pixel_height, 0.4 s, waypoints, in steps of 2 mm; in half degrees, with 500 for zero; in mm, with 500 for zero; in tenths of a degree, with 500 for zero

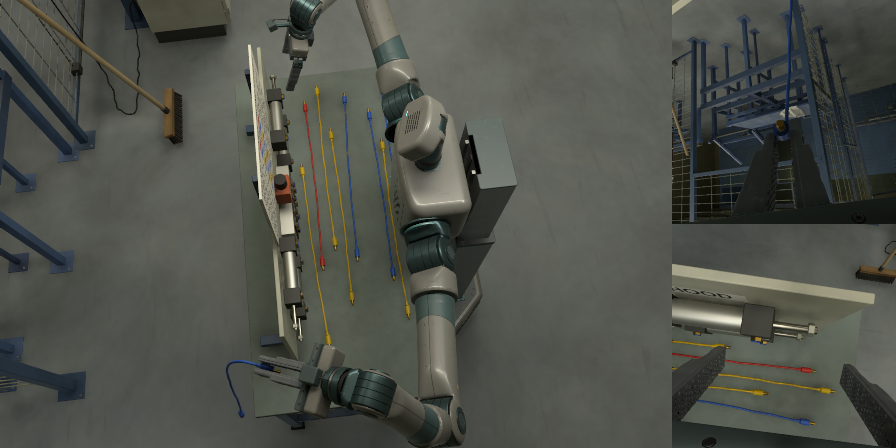R -202 1507 1130, -29 96 -3, -11 0 99, 128. L -192 1228 193, -84 47 26, -30 0 -95, 14. Base. Camera 2715, -4 93 38, 100 4 0

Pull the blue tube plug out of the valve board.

R288067604 L265370744500493501486 B500500500
